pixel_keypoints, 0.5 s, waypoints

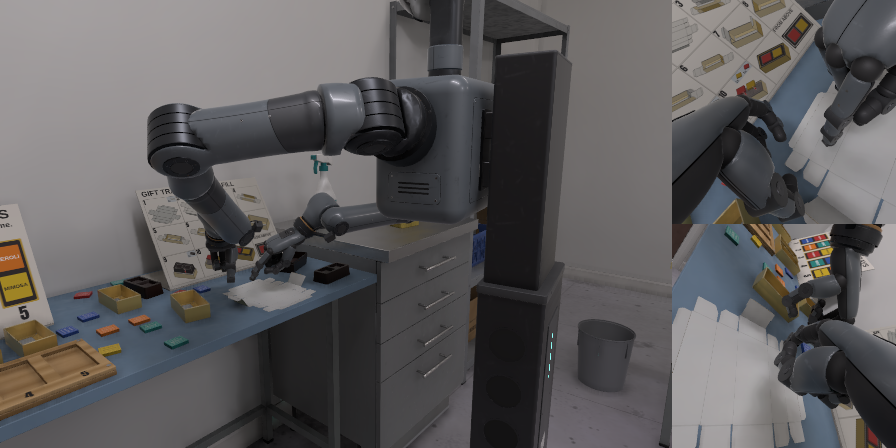R -163 136 1209, -21 91 36, -91 -5 -40, 0, tips 35 77 94, 30 110 121, 6 41 64, -13 37 60. L -272 141 1162, 5 97 24, 31 21 -93, 24, tips 18 -19 108, 26 -74 109, 6 -44 75, -13 -40 66. Base. Camera 1229, -2 -98 -21

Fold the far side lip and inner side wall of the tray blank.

R448506538446562544440564541t500500500i500499500m500500500r500500500 L389515536398584529391577528t500500500i500500500m500500499r500500500 B500500500
